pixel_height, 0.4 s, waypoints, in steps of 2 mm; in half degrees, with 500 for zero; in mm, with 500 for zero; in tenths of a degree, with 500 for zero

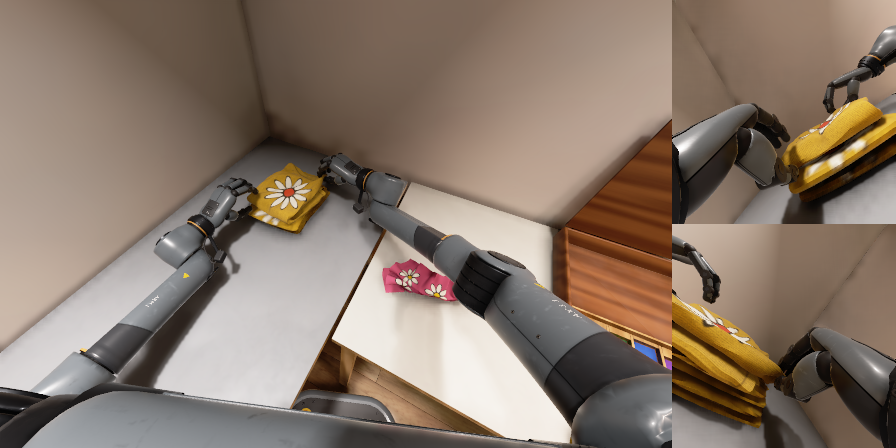R -36 522 612, -55 70 45, -54 -71 44, 1, tips 17 39 123, 24 56 125, 6 57 124, -13 51 121. L -244 516 502, 38 60 70, -27 80 -53, 37, tips 17 -21 123, 26 -74 125, 6 -74 125, -15 -75 121. Base. Camera 1372, 0 78 63, 100 0 0

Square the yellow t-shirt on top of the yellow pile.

R323175425500500500499t501511496i499493498m500497499r500500500 L251198426503504499490t501493499i500505499m500503499r500503500 B500500500
